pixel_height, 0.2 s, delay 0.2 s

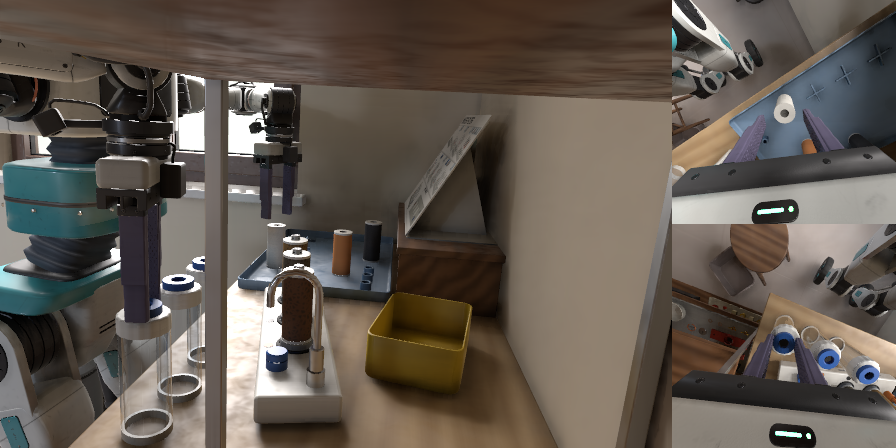R -205 218 531, 0 100 0, -10 0 99, 39. L -130 238 1189, 0 100 0, 52 1 85, 70. Base. Camera 381, 1 21 98, 100 -5 0

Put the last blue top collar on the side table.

R142301162500500500513 L276210143 B500500500
